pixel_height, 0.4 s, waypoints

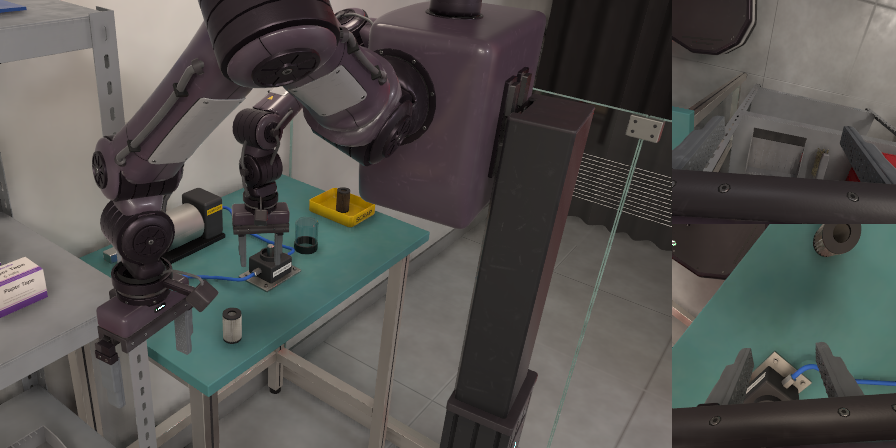R -114 711 1149, 0 100 0, -98 0 -19, 59. L -203 574 646, 0 100 0, -50 0 -87, 110. Base. Camera 831, 3 47 88, 100 -6 0

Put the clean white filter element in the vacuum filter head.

R232290111499487500500 L151368257500500500500 B500500500
